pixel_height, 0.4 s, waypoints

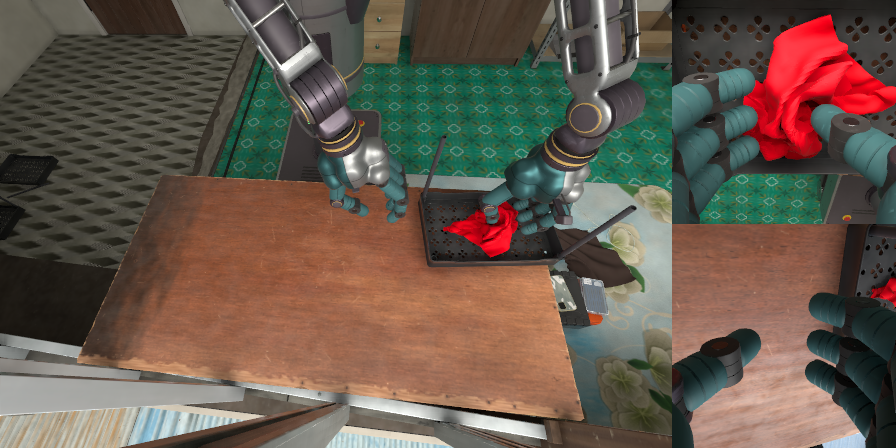R 65 668 415, 32 95 -5, 95 -32 0, 44, tips 0 -37 232, 37 35 234, 0 35 234, -37 35 234. L 418 721 406, 0 100 0, -100 0 0, 51, tips 0 41 232, 37 -38 235, 0 -38 235, -37 -38 235. Camera 803, -5 88 48, 100 5 0

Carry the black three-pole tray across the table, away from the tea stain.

R391208122500500500501t500499500i500500500m500500500r500500500 L539195174500500510501t500499500i500501500m500500500r500499500
